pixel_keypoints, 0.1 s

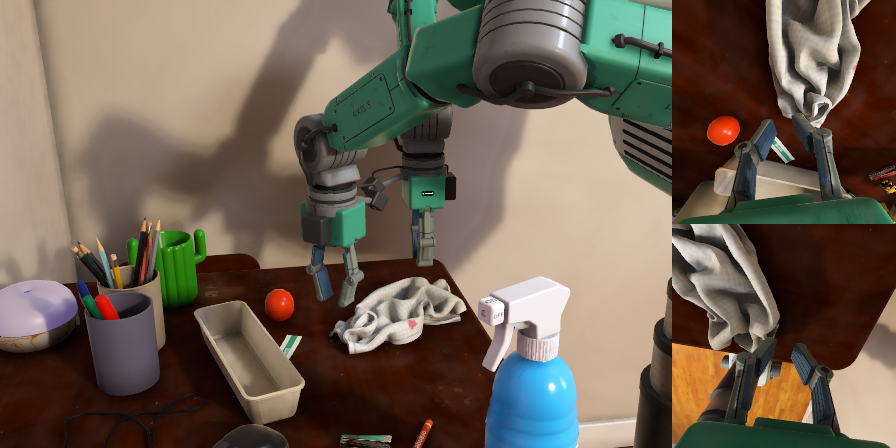R 132 47 1170, 3 95 32, -9 -32 94, 22. L -1 96 1049, 3 94 35, 81 18 -55, 23. Base. Camera 515, -3 -94 -35

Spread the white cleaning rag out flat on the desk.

R583455513586575508581561508 L495508509510634509485623509 B500500500
